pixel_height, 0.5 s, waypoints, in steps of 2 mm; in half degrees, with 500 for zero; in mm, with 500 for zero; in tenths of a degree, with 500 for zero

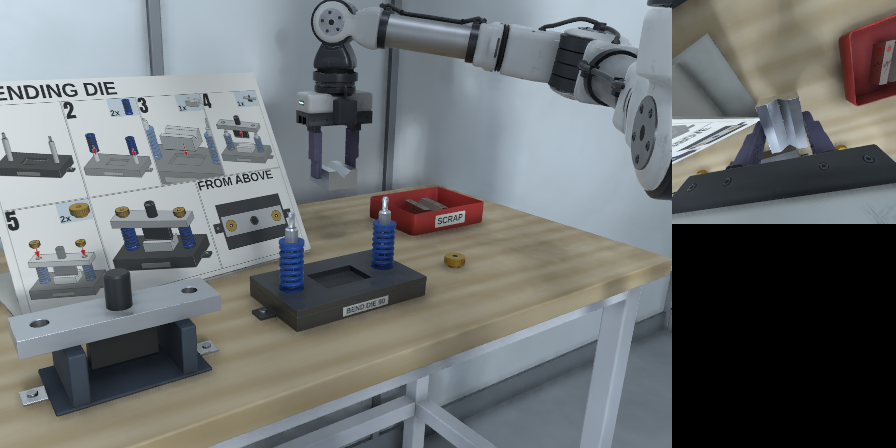R 1 219 967, 0 100 0, 89 0 45, 50. Base. Camera 1061, 1 31 95, 100 -2 0

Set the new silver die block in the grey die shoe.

R336129457500550500488
